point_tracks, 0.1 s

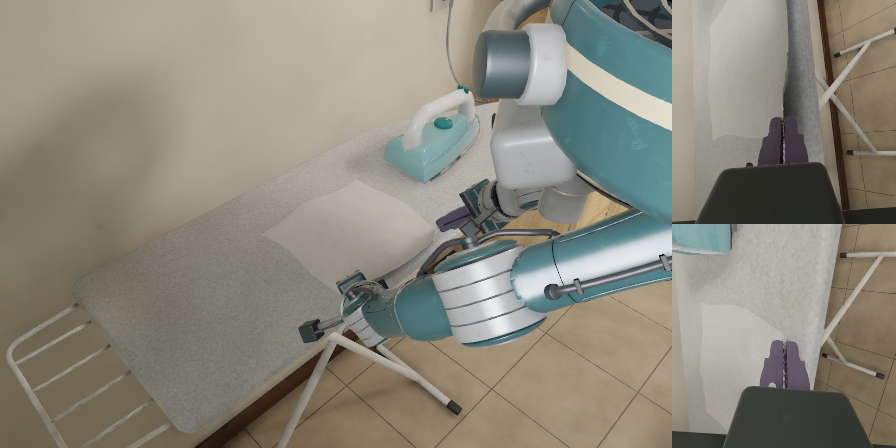R 199 0 1035, -40 23 88, 52 85 1, 2. L 30 108 909, -6 -1 100, 50 86 4, 2. Camera 1583, 0 -76 -65
0: (485.6, 205.7, 0.929)
1: (440.7, 217.7, 1.035)
2: (446.8, 227.8, 1.035)
10: (361.7, 301.2, 0.790)
11: (357.2, 295.9, 0.910)
12: (350.4, 284.3, 0.909)

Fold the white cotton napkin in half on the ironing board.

0: (485.2, 201.4, 0.926)
1: (440.1, 214.4, 1.032)
2: (445.9, 223.8, 1.032)
10: (361.8, 297.3, 0.786)
11: (356.5, 292.1, 0.906)
12: (350.1, 281.3, 0.905)
